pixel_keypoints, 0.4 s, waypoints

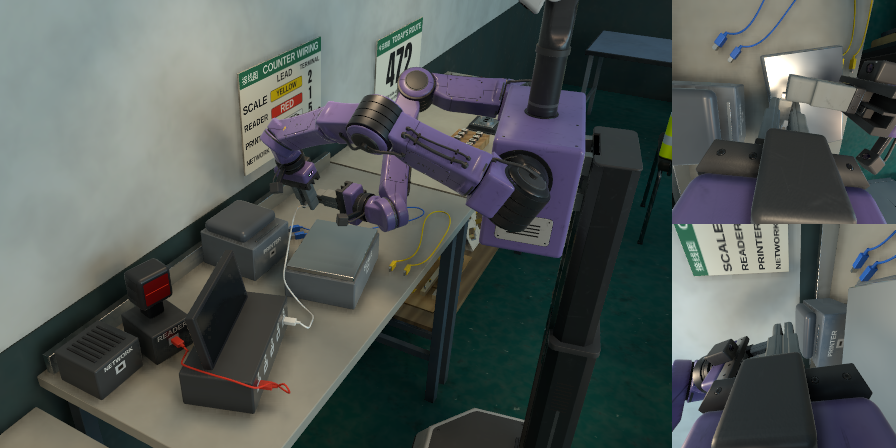R -39 -70 1644, -80 -21 56, 17 81 56, 3. L -67 -55 1629, 29 68 67, 80 21 -56, 16. Base. Camera 992, 1 -85 -52

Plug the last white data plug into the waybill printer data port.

R522471500482447497486467503 L457413500476467503469465497 B500500500
